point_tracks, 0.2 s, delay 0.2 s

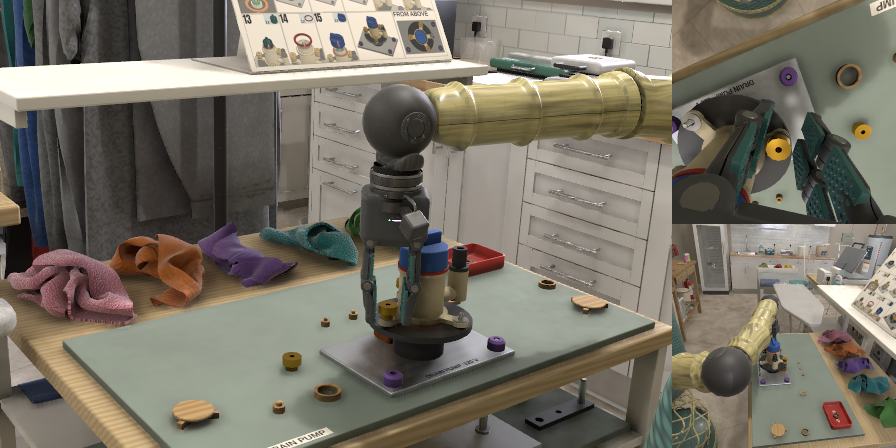R 66 100 1122, -4 95 30, -100 -4 1, 32. Camera 533, 3 -95 -30
0: (393.2, 210.7, 1.086)
1: (408.5, 303.4, 1.122)
2: (367.3, 301.7, 1.122)

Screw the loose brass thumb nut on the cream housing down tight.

0: (392.7, 210.6, 1.088)
1: (401.2, 303.2, 1.123)
2: (373.6, 301.7, 1.124)
